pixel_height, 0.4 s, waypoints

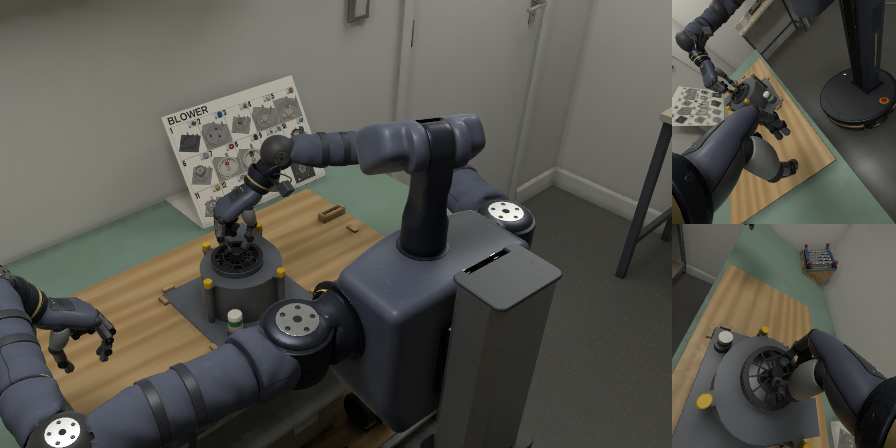R -193 891 1203, 1 100 -2, -92 0 -38, 11, tips 15 28 124, 15 66 125, 7 43 74, -10 40 66, -21 39 60. L -402 864 841, 0 100 0, -81 0 -59, 40, tips 15 -19 124, 24 -74 125, 6 -75 125, -10 -41 66, -22 -39 60. Base. Camera 1050, 1 57 82, 100 -2 0

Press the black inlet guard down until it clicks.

R236247152501500500492t500505500i501493500m500500500r500500500l501500500 L085358186500500500499t500500500i501500500m499500500r500500499l500500500 B500500500
